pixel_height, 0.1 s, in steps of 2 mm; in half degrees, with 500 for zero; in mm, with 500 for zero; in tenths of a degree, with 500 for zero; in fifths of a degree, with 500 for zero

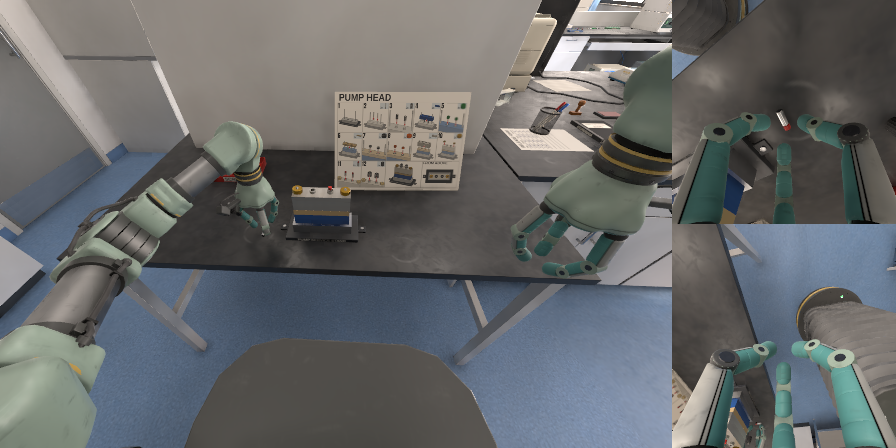R 306 292 223, 0 100 0, -68 0 -73, 21, tips 0 -18 147, 16 10 146, -16 9 147. L -200 478 474, 0 100 0, -100 0 8, 37, tips 0 26 146, 23 -13 146, -23 -13 147. Base. Head 3 45. Camera 1331, 0 71 70, 100 0 0

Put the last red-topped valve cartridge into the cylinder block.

R540255520500500500501i500500500m500500500 L263222427501570500501t500500500i500500500m500500500 B500500500
